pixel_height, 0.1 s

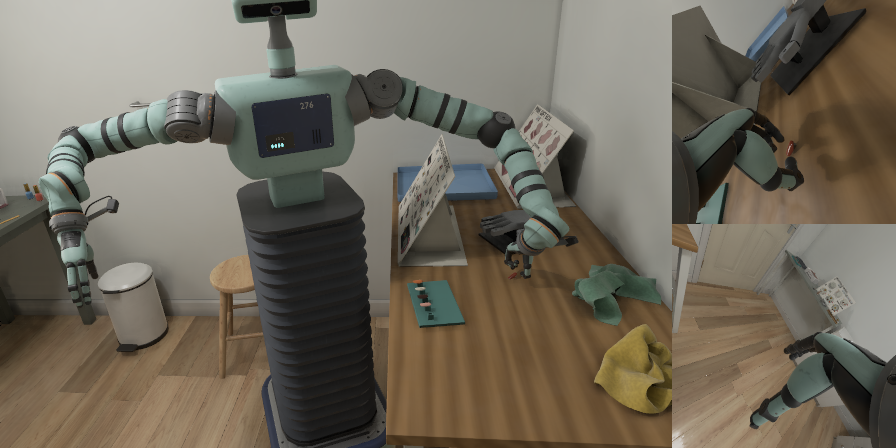R -523 453 766, 0 100 0, 27 0 -96, 81, tips 13 -10 103, 18 89 104, 3 90 105. L 413 656 1020, 0 100 0, 29 0 -96, 15, tips 14 -20 90, 14 -59 92, 5 -36 62. Base. Camera 676, -4 42 91, 100 8 0

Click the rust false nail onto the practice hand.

R089286222t500500500i500500500m500500500 L516270028500500500501t500501500i500500500m500500499 B500500500
